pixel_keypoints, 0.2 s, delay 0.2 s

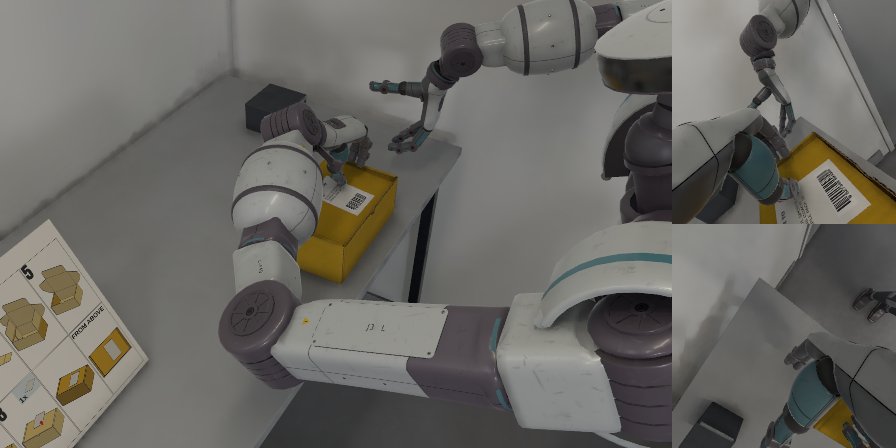R 117 -246 1628, -84 8 54, 36 83 43, 119, tips 21 -14 152, 30 128 154, 6 130 155. L 28 -118 1501, 10 54 83, -60 70 -38, 39, tips 24 -27 154, 30 -86 155, 6 -86 155. Base. Camera 1810, 4 -76 -65

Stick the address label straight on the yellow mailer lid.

R598323500t500500501i500502500m500500500 L507372488505440490520414488t498497499i500500500m500500500 B500500500
